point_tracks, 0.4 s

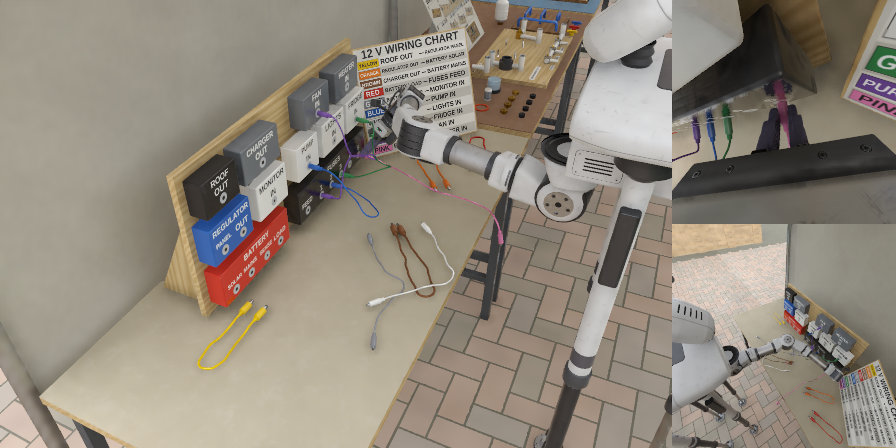R 90 -220 1892, -58 66 47, 44 -22 87, 12. Base. Camera 1051, -4 -79 -61
0: (388.2, 123.8, 1.836)
1: (362.0, 152.9, 1.878)
2: (366.2, 151.7, 1.906)
base: (0.000, 0.000, 0.000)

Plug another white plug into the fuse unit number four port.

0: (388.9, 123.3, 1.834)
1: (361.6, 152.9, 1.868)
2: (367.8, 151.1, 1.911)
